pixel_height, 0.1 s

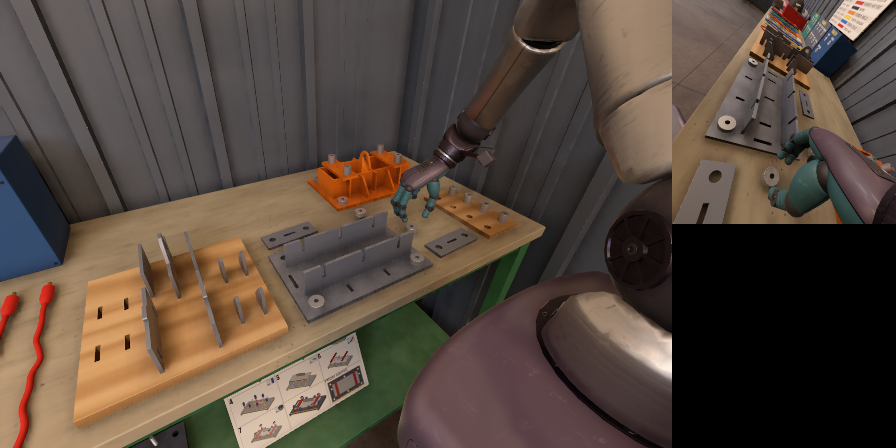R 193 397 628, 1 100 -1, -98 1 -17, 39, tips 15 19 124, 23 74 125, 6 74 126, -10 40 66, -21 39 60. Base. Camera 434, 0 56 83, 100 -1 0

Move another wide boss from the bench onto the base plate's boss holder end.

R413214034501500501500t500500500i500499500m500500500r500500500l500500500 B500500500
